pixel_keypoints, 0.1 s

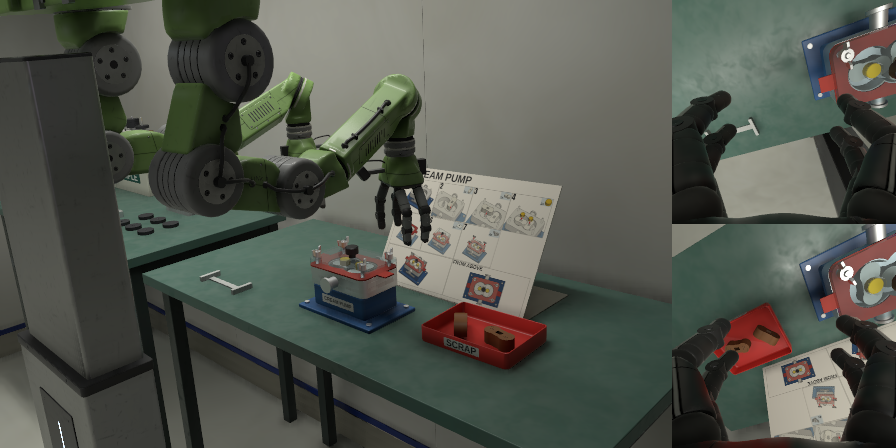R 131 9 1286, 6 95 29, -35 -25 90, 99, tips 18 -58 147, 18 57 147, -18 57 147, -18 -57 147. L -73 -60 1565, 8 96 28, 40 23 -89, 100, tips 19 58 147, 18 -58 147, -18 -58 147, -18 58 147. Base. Camera 1465, -7 -96 -29

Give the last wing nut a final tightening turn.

R569414493589518482555490502t500487501i500516500m500516500r500484500 L460385506475467498454449512t500515500i500485499m500485499r500515499 B500500500
